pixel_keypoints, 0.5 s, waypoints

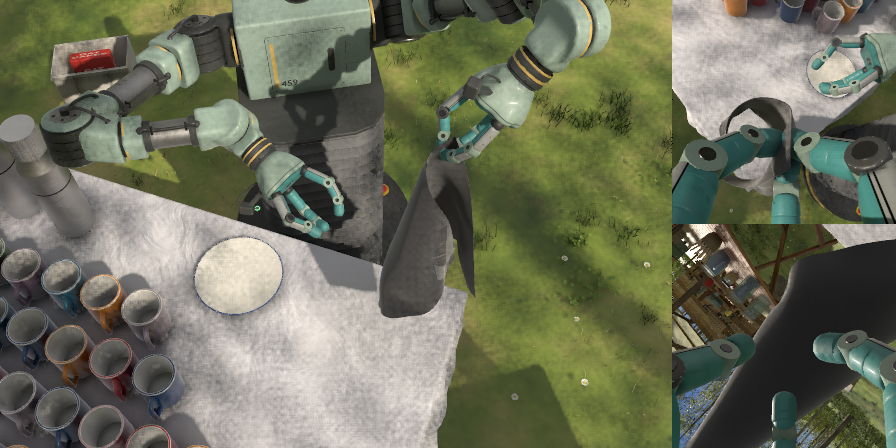R -21 -5 1210, 70 72 -1, 53 -50 68, 45, tips 0 -30 147, 27 15 147, -27 16 147. L 162 -109 1003, -60 61 53, -74 -66 -8, 0, tips 0 6 144, 5 -4 144, -6 -2 144. Camera 1278, -5 -56 -83

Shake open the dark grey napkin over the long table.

R441422500476509498498480501t500500500i500500500m500500500 L668302500597371499621405501t500479485i472517474m529515475
